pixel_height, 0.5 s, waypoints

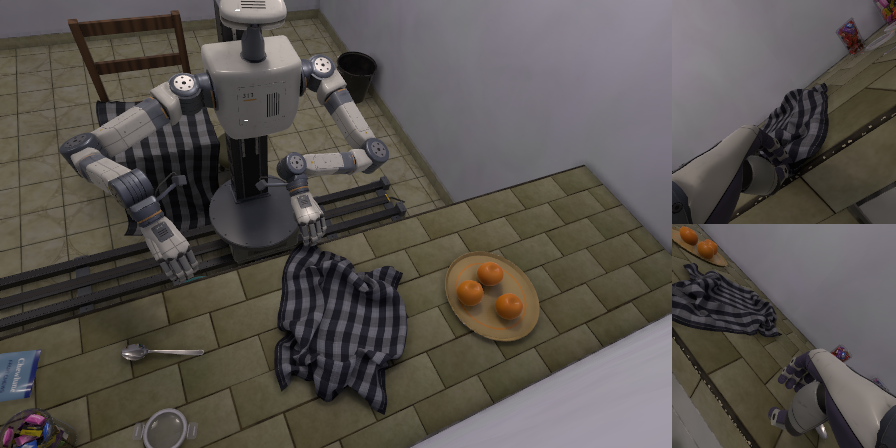R -253 922 484, 14 98 -15, 67 -21 -71, 35, tips 15 22 125, 21 71 125, 4 72 125, -12 72 122, -27 75 109. L 45 1021 640, 18 89 -42, -35 46 81, 0, tips 14 -53 119, 20 -59 125, 4 -62 123, -12 -59 122, -27 -61 109. Camera 1044, 11 82 57, 99 -13 0

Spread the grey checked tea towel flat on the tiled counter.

R185263122500500500499t500501500i500499500m500500500r500501500l500500500 L306242021497501499538t501532505i501486500m500490503r500487500l500487500
